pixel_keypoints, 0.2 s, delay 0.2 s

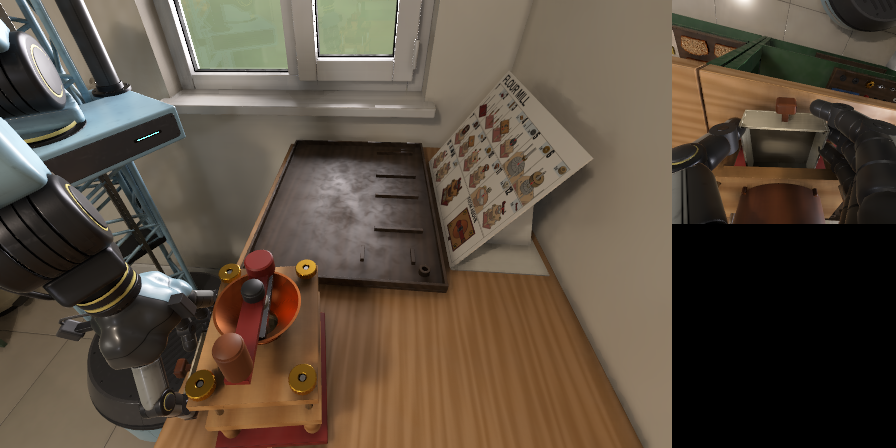R -205 206 478, 23 72 66, -5 -67 74, 96, tips 0 -60 176, 30 39 178, 0 59 178, -30 59 178. Camera 1364, -3 -75 -66

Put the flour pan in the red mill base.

R315643505355759517372658493t500526498i500500500m500479499r500480500
